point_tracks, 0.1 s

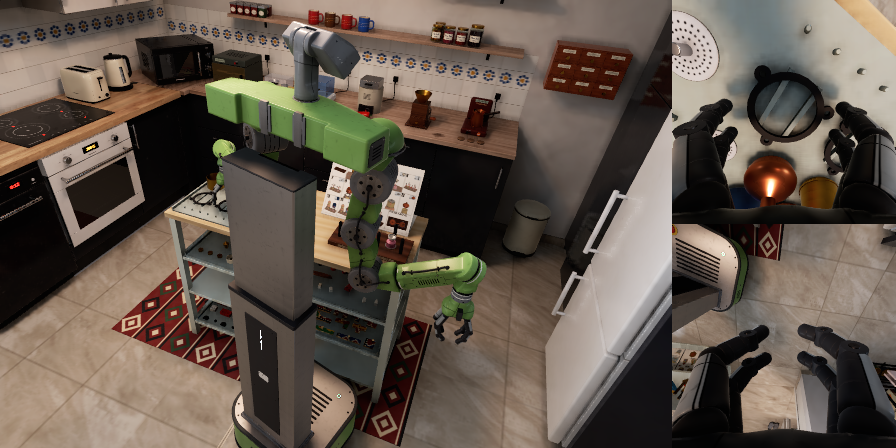R 356 345 1315, -8 87 49, 98 15 -12, 31, tips 18 -24 147, 18 23 146, -18 24 147, -18 -24 146. L -493 -113 1948, -6 82 57, -99 4 -15, 116, tips 18 66 147, 18 -66 147, -18 -66 147, -18 65 147. Base. Camera 1109, 6 -82 -58
0: (457.5, 303.9, 1.255)
1: (440.7, 332.0, 1.318)
2: (457.3, 335.0, 1.312)
3: (0.018, -0.024, 0.147)
4: (0.018, 0.023, 0.146)
5: (-0.018, 0.024, 0.147)
6: (-0.018, -0.024, 0.146)
10: (226.1, 175.7, 1.880)
11: (213.4, 199.1, 1.938)
12: (243.5, 198.2, 1.958)
13: (0.018, 0.066, 0.147)
14: (0.018, -0.066, 0.147)
15: (-0.018, -0.066, 0.147)
16: (-0.018, 0.065, 0.147)
base: (0.000, 0.000, 0.000)

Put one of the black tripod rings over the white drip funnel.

0: (457.7, 304.0, 1.255)
1: (440.9, 332.2, 1.317)
2: (457.4, 335.2, 1.312)
3: (0.018, -0.023, 0.147)
10: (226.2, 177.0, 1.883)
11: (213.2, 200.1, 1.941)
12: (243.4, 199.3, 1.963)
16: (-0.018, 0.066, 0.147)
